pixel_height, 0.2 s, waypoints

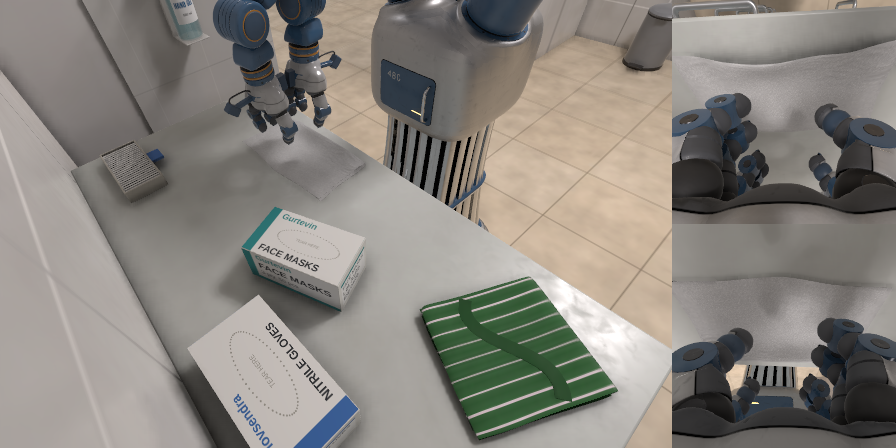R -162 437 665, 6 100 7, -66 -1 75, 55, tips 0 -39 116, 15 38 117, -15 38 117. L -97 437 721, -8 100 -5, 65 1 -76, 54, tips 0 39 116, 15 -38 118, -15 -38 118. Camera 537, -6 75 66, 100 8 0

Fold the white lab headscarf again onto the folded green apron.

R276139070500497500501t500500500i500500500m500500500 L306123070500497500501t500500500i500500500m500499500
